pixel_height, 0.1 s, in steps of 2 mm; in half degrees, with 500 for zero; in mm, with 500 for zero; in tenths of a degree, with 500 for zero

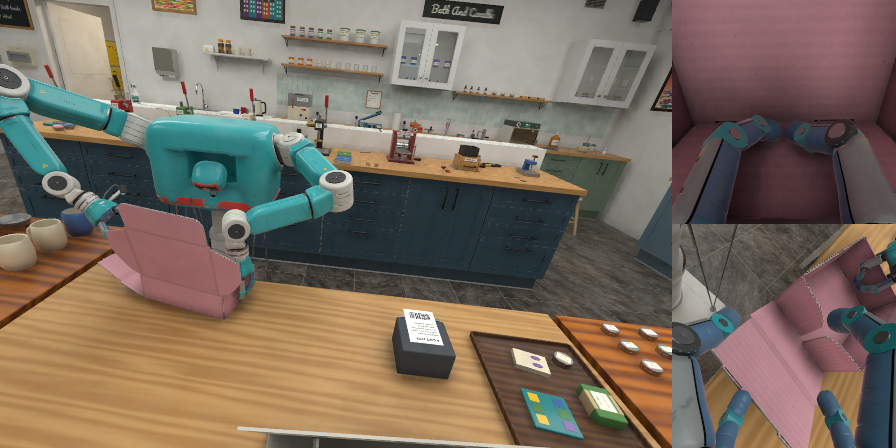R -575 456 817, 77 64 2, 3 0 -100, 86, tips 0 -50 123, 49 0 123, 0 49 123, -49 0 123. L -225 558 698, 0 100 0, -50 0 86, 10, tips 0 11 122, 12 0 123, 0 -12 122, -12 0 122. Base. Camera 1387, 4 41 91, 100 -9 0

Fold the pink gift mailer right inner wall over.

R127233462499502506506t500497500i503500500m500504500r497500500 L238293413501500500490t500482488i470498477m502530477r529498479 B500500500
